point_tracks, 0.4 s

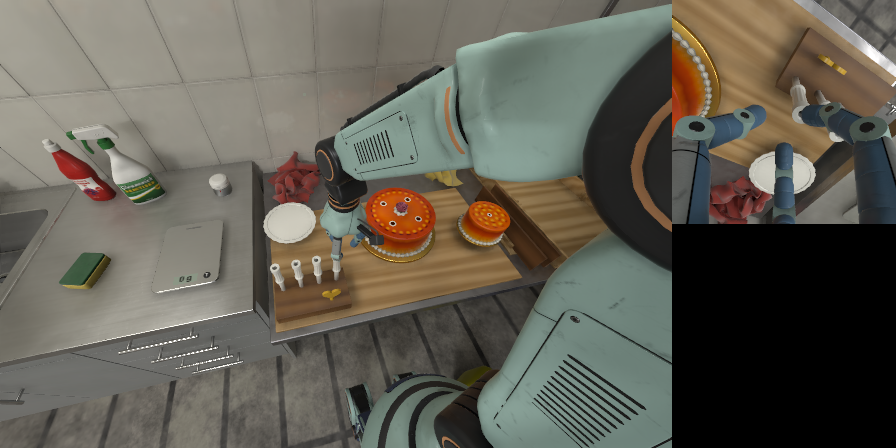R 16 50 578, 1 61 79, -97 18 -13, 37, tips 0 -27 147, 23 13 146, -23 14 147. Base. Camera 686, 0 -62 -79
0: (342.4, 211.0, 0.483)
1: (353.1, 241.5, 0.582)
2: (329.8, 246.1, 0.574)
3: (0.000, -0.027, 0.147)
4: (0.023, 0.013, 0.146)
5: (-0.023, 0.014, 0.147)
base: (0.000, 0.000, 0.000)

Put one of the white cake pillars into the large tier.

0: (335.7, 219.5, 0.483)
1: (347.1, 249.0, 0.581)
2: (323.6, 253.5, 0.573)
5: (-0.023, 0.014, 0.146)
